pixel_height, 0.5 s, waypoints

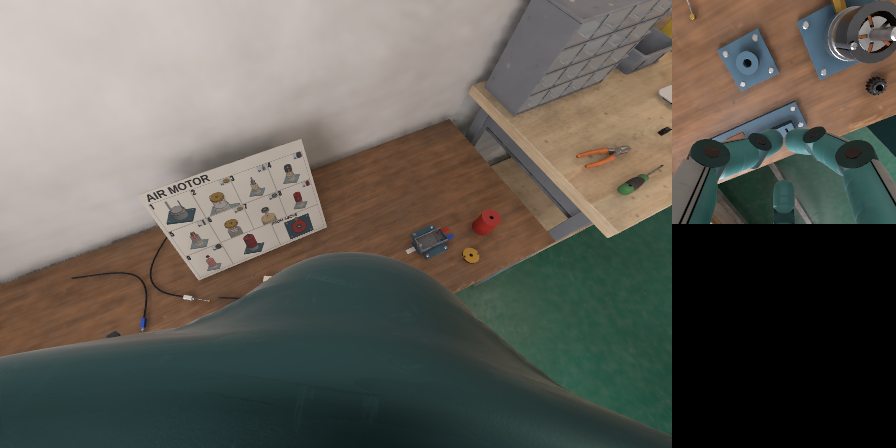R -419 697 -50, 1 100 0, 86 -1 -51, 28, tips 0 -10 153, 9 5 153, -39 23 153. Base. Camera 840, 0 90 44, 100 0 0

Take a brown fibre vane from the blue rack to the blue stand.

R112427076500450501500t500500500i501500500m500500500 B500500500
